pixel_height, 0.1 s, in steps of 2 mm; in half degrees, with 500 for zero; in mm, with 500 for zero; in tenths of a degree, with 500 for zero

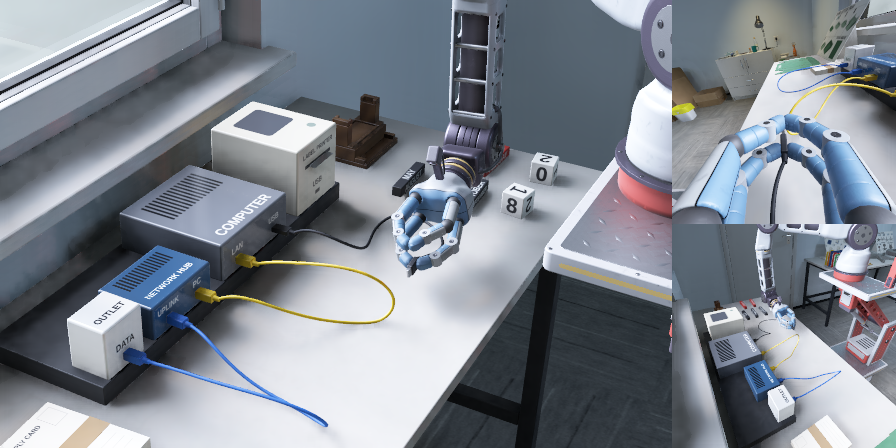R 131 842 1345, -41 25 -88, -88 15 45, 0, tips 18 -3 145, 18 5 146, -18 8 145, -18 -9 145. Base. Camera 1661, 1 51 86, 100 -2 0

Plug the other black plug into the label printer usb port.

R410238417497511492500t500532475i500456461m500456465r500544465
